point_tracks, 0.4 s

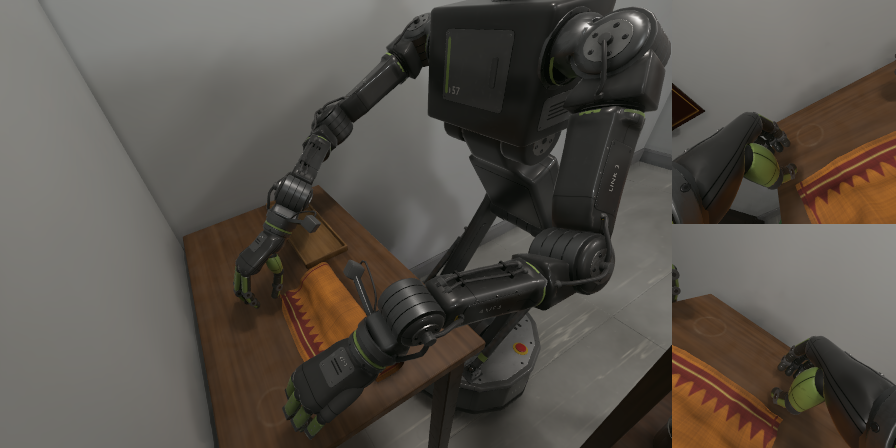R -148 153 652, 8 91 40, -83 29 -47, 26, tips 15 26 124, 21 67 125, 4 67 125, -13 68 122, -27 70 109. L -33 265 482, -14 74 66, 88 -22 42, 26, tips 15 -26 124, 21 -67 125, 4 -67 126, -13 -68 122, -28 -70 109. Base. Camera 549, -14 -79 -60
0: (253.1, 245.4, 0.604)
1: (274.4, 291.9, 0.663)
2: (253.5, 300.6, 0.642)
3: (0.015, 0.026, 0.124)
4: (0.021, 0.067, 0.125)
5: (0.004, 0.067, 0.125)
6: (-0.013, 0.068, 0.122)
7: (-0.027, 0.070, 0.109)
10: (322.1, 360.6, 0.402)
11: (326.9, 388.5, 0.492)
12: (299.6, 402.2, 0.472)
13: (0.015, -0.026, 0.124)
14: (0.021, -0.067, 0.125)
15: (0.004, -0.067, 0.126)
16: (-0.013, -0.068, 0.122)
17: (-0.028, -0.070, 0.109)
base: (0.000, 0.000, 0.000)

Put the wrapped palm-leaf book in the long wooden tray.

0: (258.7, 239.4, 0.592)
1: (278.8, 285.8, 0.656)
2: (257.3, 294.4, 0.635)
3: (0.015, 0.025, 0.124)
4: (0.021, 0.068, 0.125)
6: (-0.012, 0.067, 0.122)
7: (-0.028, 0.069, 0.109)
10: (331.2, 351.7, 0.393)
11: (332.5, 382.6, 0.482)
12: (304.7, 396.0, 0.461)
14: (0.021, -0.068, 0.125)
